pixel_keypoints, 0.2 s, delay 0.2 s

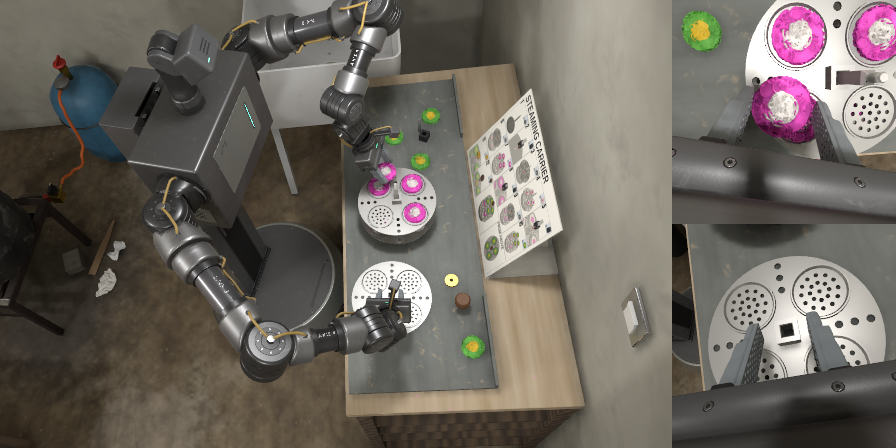R 142 185 1528, 14 -29 95, 99 -1 -15, 43. L 135 -150 1602, 47 49 73, -24 87 -43, 57. Camera 1506, -14 -47 -87

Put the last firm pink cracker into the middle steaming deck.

R551633500541603500565603500 L516428472534482474540449473
